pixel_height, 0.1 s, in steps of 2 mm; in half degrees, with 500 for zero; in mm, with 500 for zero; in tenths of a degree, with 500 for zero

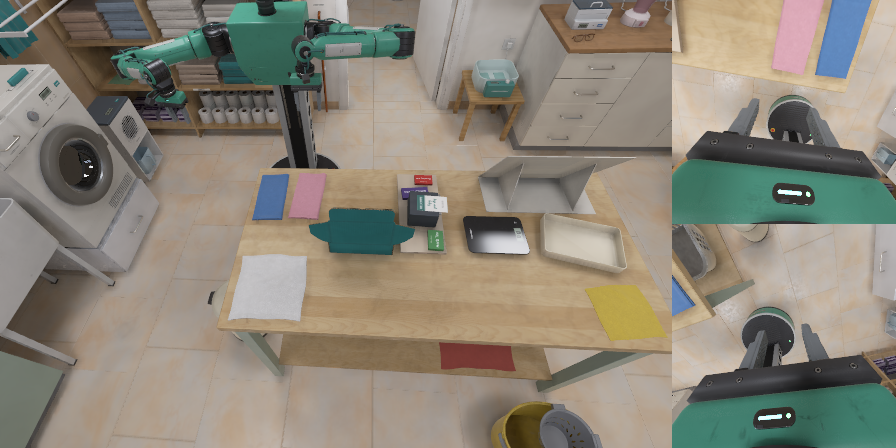R -683 846 1162, 0 100 0, -98 0 21, 50. L -142 782 1116, -1 99 -17, -100 1 7, 70. Base. Camera 1988, -4 81 58, 100 5 0

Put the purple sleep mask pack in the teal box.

R180118571500500500500 L308106603500500500500 B515538500
